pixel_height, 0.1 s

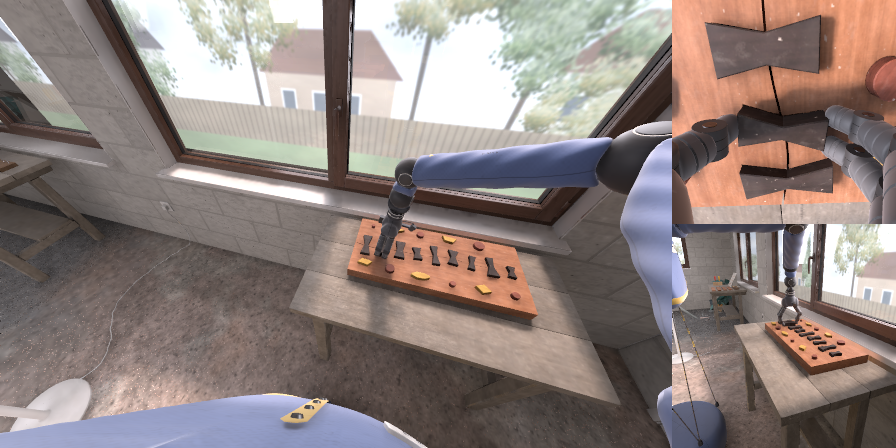R 198 723 595, -7 100 3, -39 0 -92, 72, tips 0 -49 176, 15 46 178, -15 46 178. Base. Camera 792, 0 71 71, 100 0 0

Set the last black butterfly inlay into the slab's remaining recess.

R383245068498500496485t500516498i500487498m500487498 B500500500
